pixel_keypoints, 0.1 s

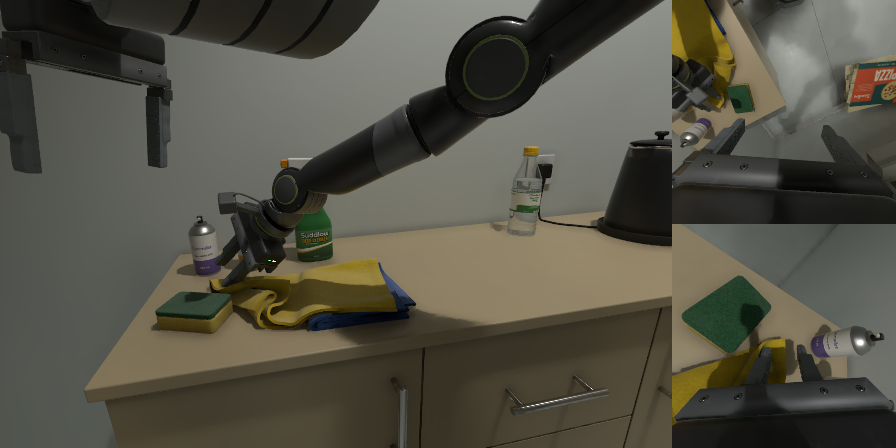R -194 82 583, -67 63 39, -41 -75 51, 36. L -225 -65 318, -11 96 25, -38 19 -91, 110. Camera 286, -4 -96 -29

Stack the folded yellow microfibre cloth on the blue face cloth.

R431499494395584494388545494 L259191500
